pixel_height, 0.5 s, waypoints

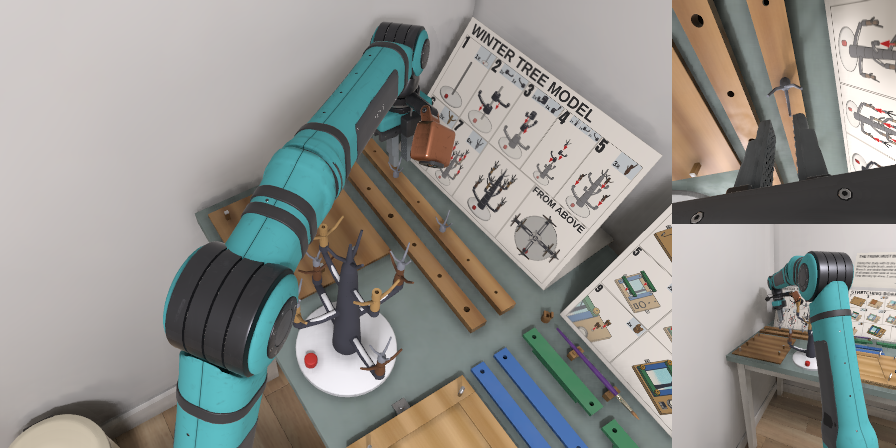R 123 844 762, 8 98 -15, 86 1 52, 18. Base. Camera 925, 0 81 58, 100 0 0

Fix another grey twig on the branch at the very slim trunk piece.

R399168038500500499500
